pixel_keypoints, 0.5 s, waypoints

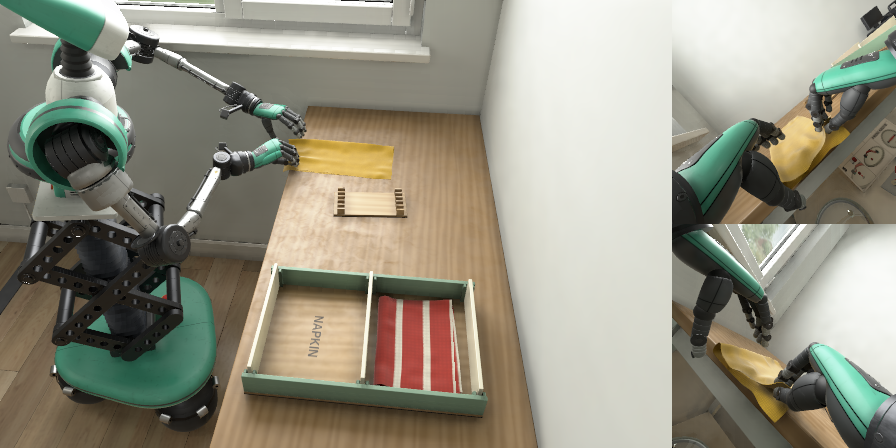R -133 -194 1671, 68 29 68, 60 -75 -28, 0, tips 15 38 125, 21 53 126, 4 54 126, -12 51 122, -28 51 110. L -150 -267 1737, 52 78 34, -73 20 65, 86, tips 15 4 124, 21 -98 125, 4 -97 125, -13 -98 121, -27 -96 106. Base. Camera 975, 0 -75 -66

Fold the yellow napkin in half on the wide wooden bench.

R425380500452409501458397499t505542478i498476489m501486494r500496500l500498500 Lt500500500i500501500m500500500r500500500l500498500 B500500500
